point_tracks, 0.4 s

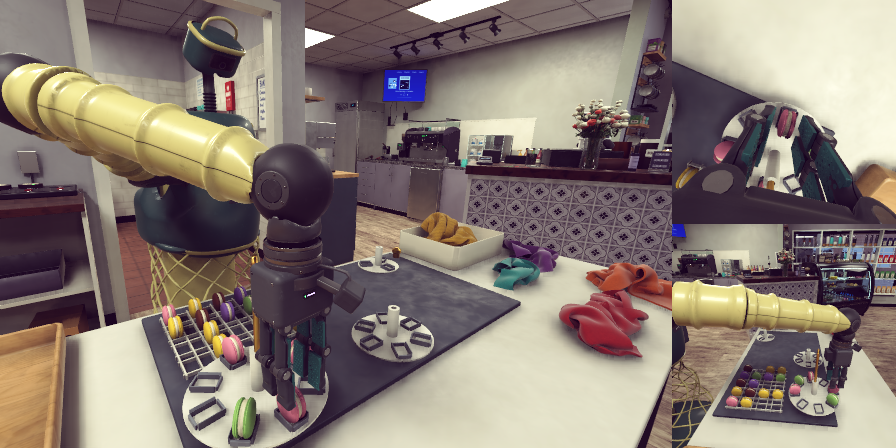R -51 184 392, -2 97 25, -71 16 -69, 33. Camera 1180, 2 -97 -24
0: (292.3, 283.0, 0.362)
1: (309.8, 364.0, 0.410)
2: (274.9, 385.2, 0.373)

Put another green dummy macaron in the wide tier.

0: (329.4, 230.1, 0.424)
1: (341.5, 306.4, 0.471)
2: (313.0, 318.9, 0.436)
